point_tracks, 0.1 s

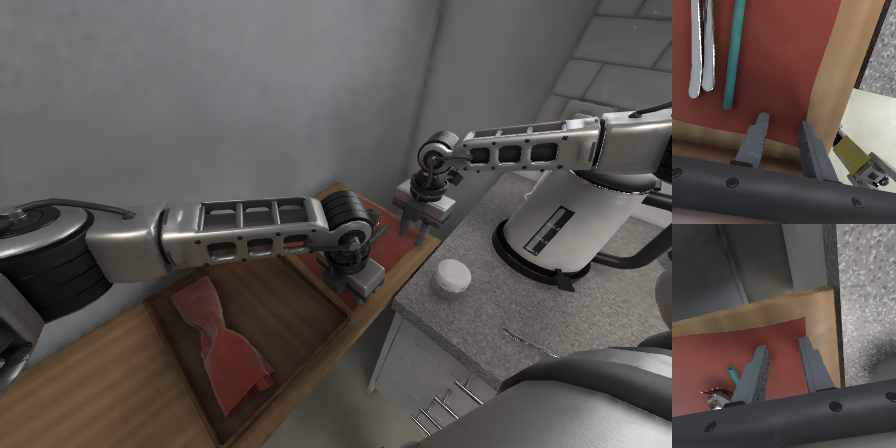R 176 27 583, -4 73 68, 72 49 -50, 32. L 29 129 479, 9 64 76, 71 49 -50, 32. Base. Head -22 45. Camera 444, 0 -71 -71
0: (424.5, 192.5, 0.501)
1: (400.7, 228.7, 0.596)
2: (420.1, 240.3, 0.570)
10: (346.9, 256.7, 0.387)
11: (360.4, 299.1, 0.466)
12: (340.1, 282.0, 0.492)
base: (0.000, 0.000, 0.000)
head: (-0.384, 0.785)

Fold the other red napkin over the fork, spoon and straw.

0: (424.1, 193.7, 0.503)
1: (400.4, 229.6, 0.598)
2: (419.7, 241.1, 0.572)
10: (346.7, 257.8, 0.389)
11: (360.1, 299.9, 0.468)
12: (340.0, 282.8, 0.494)
head: (-0.383, 0.785)
